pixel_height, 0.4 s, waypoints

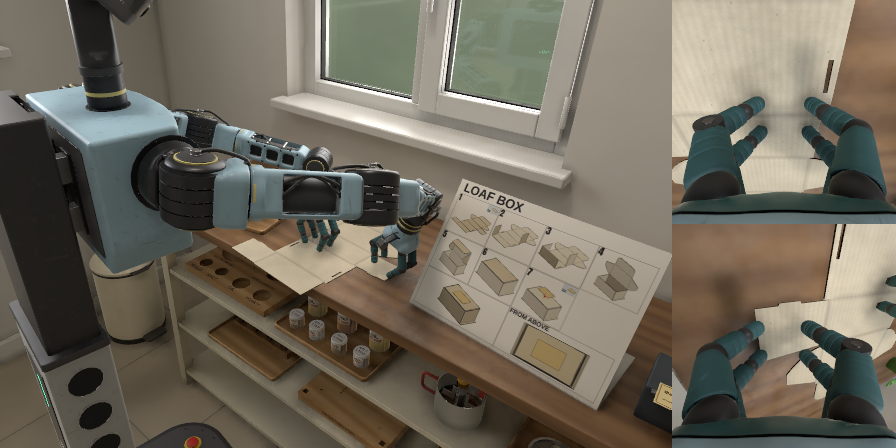R 140 687 1047, -26 93 27, -65 -37 66, 37, tips 18 -28 131, 19 25 131, -19 25 131, -19 -28 131. L -35 701 1172, 0 100 0, -70 0 71, 40, tips 19 29 131, 19 -28 131, -19 -27 131, -19 29 131. Base. Camera 718, 1 48 87, 100 -2 0

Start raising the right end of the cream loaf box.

R381241080500500501488t500506499i500491498m500491498r500510498 L316242009500500500501t500500501i500498501m500498501r500498500 B500500500
